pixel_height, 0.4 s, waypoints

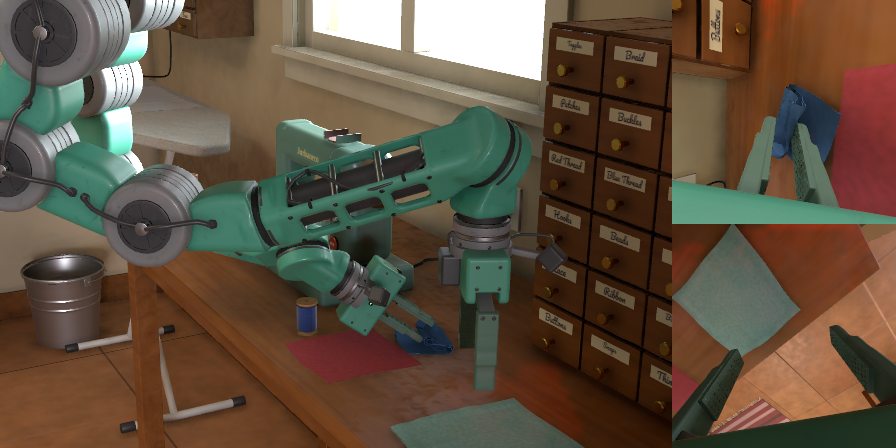R 161 489 1075, 0 100 0, 3 0 -100, 104. L 147 636 1497, 82 57 9, -56 82 -10, 20. Base. Camera 659, 0 29 96, 100 0 0

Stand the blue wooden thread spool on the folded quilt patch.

R474356170 L411321041490493506505 B500500500
